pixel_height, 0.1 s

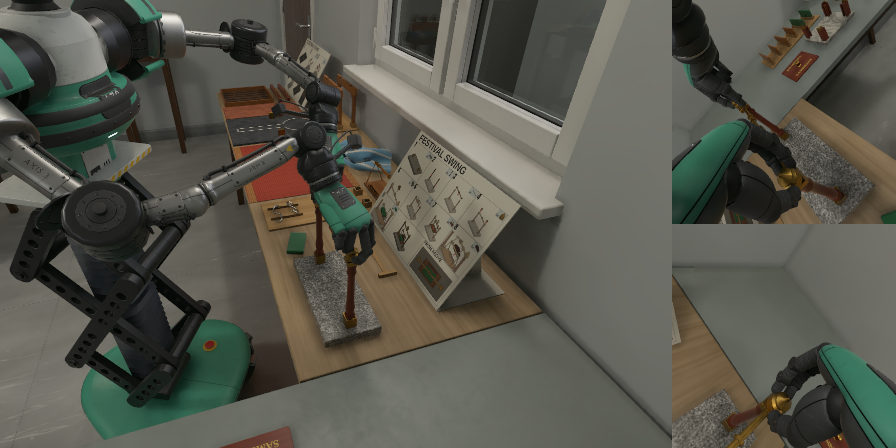R 37 473 581, 1 100 1, 68 0 -73, 17, tips 15 30 124, 24 61 125, 6 62 125, -10 42 57, -22 42 51. L -34 474 791, 0 100 1, -5 -1 100, 17, tips 16 -30 124, 24 -63 126, 6 -62 125, -10 -42 56, -22 -42 51. Base. Camera 697, 1 58 82, 100 -1 0

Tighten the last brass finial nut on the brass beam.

R352250223499538502485t502510497i499494498m500495498r500500500l501499500 L318193223499538501485t499494498i499504499m500502499r500500501l501501501 B500500500
